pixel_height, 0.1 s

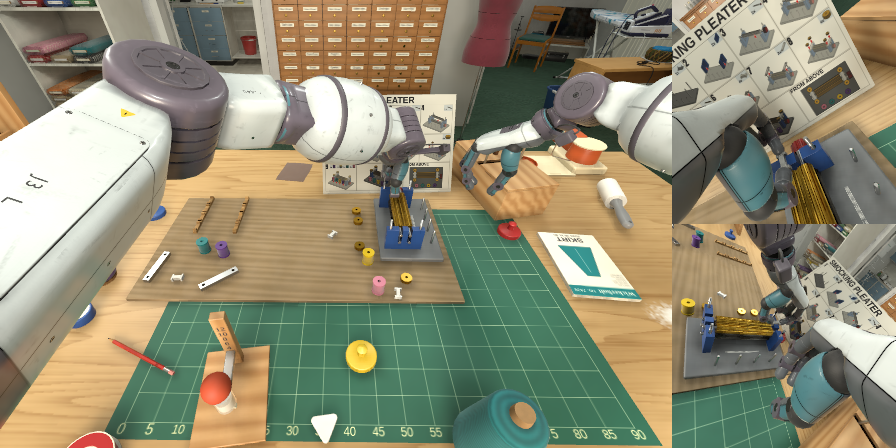R 359 418 621, 1 100 0, -77 0 64, 28, tips 22 34 154, 33 82 154, 9 82 154. L 158 499 716, 0 100 0, 2 0 -100, 10, tips 24 -36 133, 26 -77 135, 9 -55 81. Base. Head 0 41. Camera 584, 0 66 75, 100 0 0

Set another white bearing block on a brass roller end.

R481183165500500500501t500500500i500501500m500500500 L390188085500500500490t500496499i501502500m500500500 B500500500 E500501
